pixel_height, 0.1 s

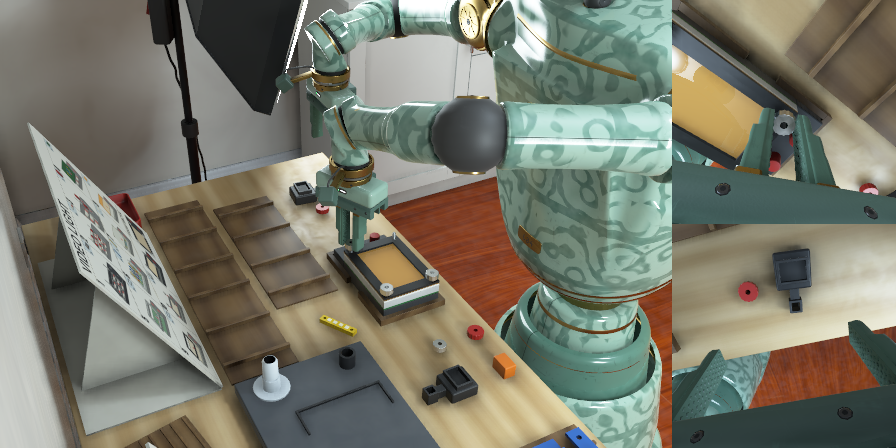R -14 707 1286, -1 100 0, -44 0 90, 110. L 21 753 1045, 0 100 0, -78 0 63, 18. Base. Camera 825, 0 57 82, 100 1 0

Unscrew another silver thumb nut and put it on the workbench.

R330143118 L351238075500502500492 B500500500
